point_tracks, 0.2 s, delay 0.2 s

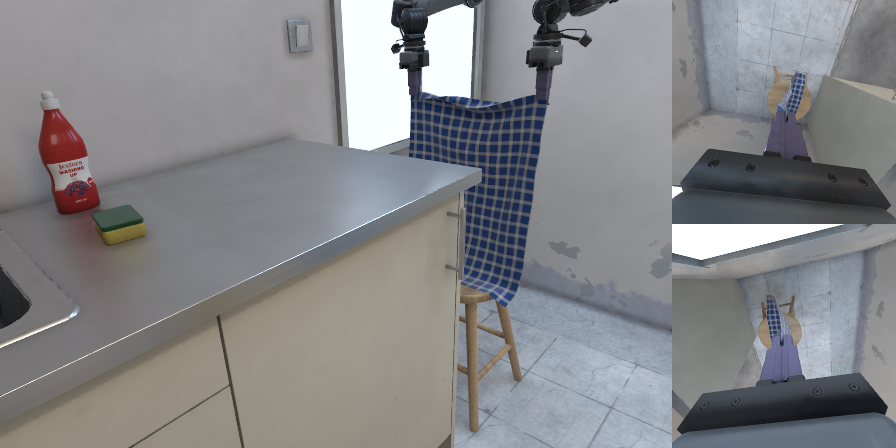R 254 -429 1527, 7 92 38, 71 -31 63, 3. L 546 -341 1250, 7 92 37, -70 31 -64, 2. Base. Camera 1203, -7 -92 -38
0: (413.3, 50.9, 1.482)
1: (411.5, 90.8, 1.520)
2: (415.8, 89.8, 1.534)
10: (546.1, 45.7, 1.205)
11: (539.8, 94.6, 1.243)
12: (543.3, 93.5, 1.257)
base: (0.000, 0.000, 0.000)

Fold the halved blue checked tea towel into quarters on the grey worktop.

0: (413.3, 50.8, 1.482)
1: (411.4, 90.7, 1.519)
2: (416.0, 89.7, 1.535)
10: (546.1, 45.6, 1.205)
11: (540.0, 94.5, 1.244)
12: (543.1, 93.5, 1.256)
base: (0.007, 0.008, 0.000)
